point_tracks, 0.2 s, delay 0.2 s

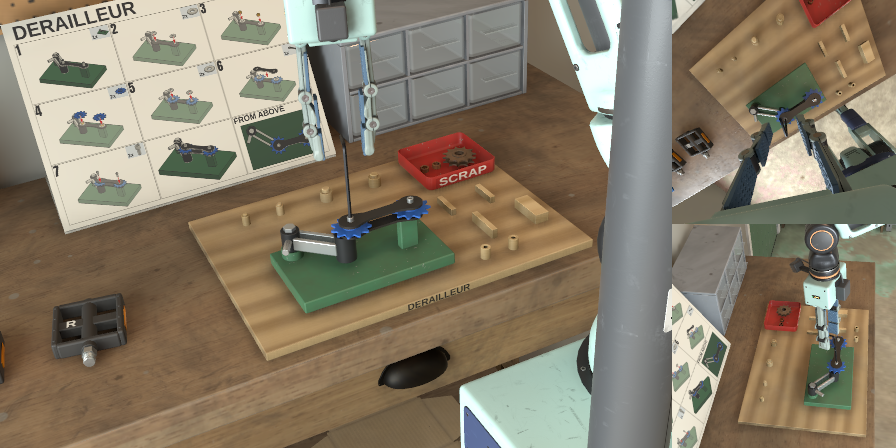R 7 -100 1062, 10 88 46, 99 -12 1, 44. Base. Camera 1555, -9 -84 -53
0: (330.9, 34.5, 1.007)
1: (313.7, 139.3, 1.062)
2: (368.7, 132.9, 1.063)
base: (0.000, 0.000, 0.000)

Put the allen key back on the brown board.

0: (325.7, 39.7, 1.004)
1: (313.2, 142.1, 1.066)
2: (368.0, 137.0, 1.057)
